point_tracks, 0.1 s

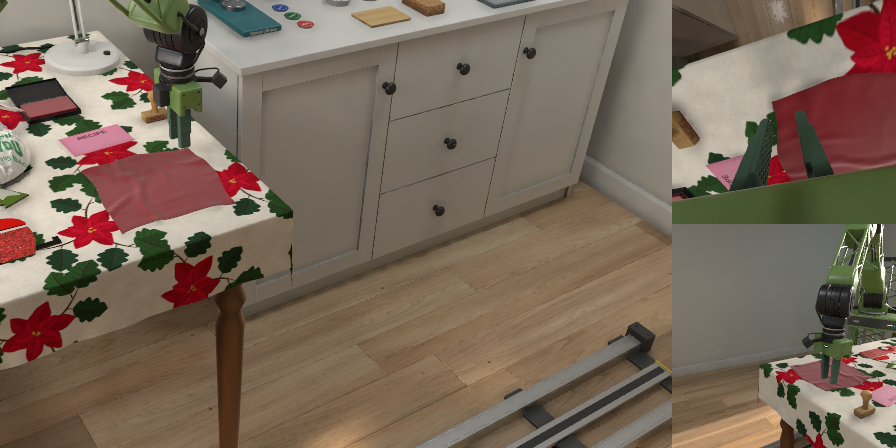R -304 -159 1692, -7 82 57, 56 51 -66, 30. Camera 1645, 8 -82 -57
0: (177.3, 85.6, 1.623)
1: (173.7, 135.8, 1.708)
2: (184.9, 147.1, 1.675)

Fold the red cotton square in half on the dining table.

0: (178.2, 88.6, 1.627)
1: (174.1, 138.3, 1.712)
2: (185.5, 149.7, 1.680)
